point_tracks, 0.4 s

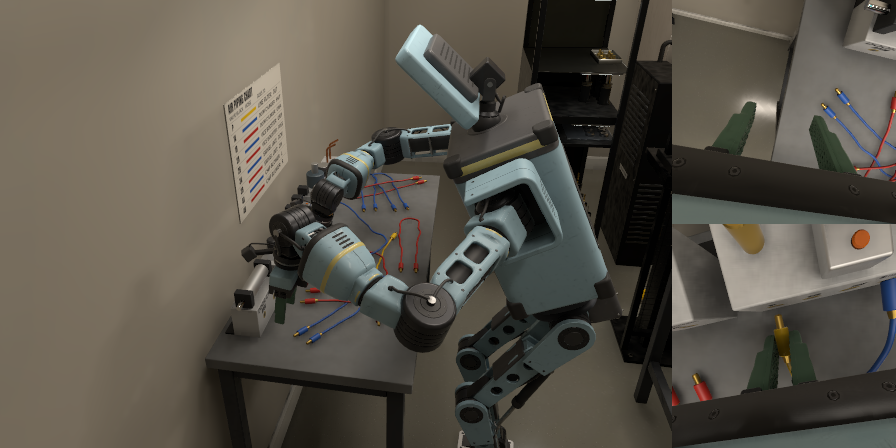R -80 87 1657, -27 81 52, 22 -48 85, 13. L -109 181 1193, -12 85 51, 24 -47 85, 60. Base. Camera 916, -4 -88 -48
0: (318.5, 219.4, 1.594)
1: (306.9, 255.0, 1.642)
2: (309.8, 249.2, 1.671)
10: (288.4, 261.3, 1.131)
11: (289.8, 296.0, 1.227)
12: (278.2, 318.5, 1.159)
base: (0.000, 0.000, 0.000)

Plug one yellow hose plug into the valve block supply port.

0: (314.9, 219.0, 1.597)
1: (303.7, 253.3, 1.651)
2: (305.4, 249.8, 1.668)
10: (288.4, 261.4, 1.131)
11: (289.8, 296.1, 1.226)
12: (278.2, 318.5, 1.159)
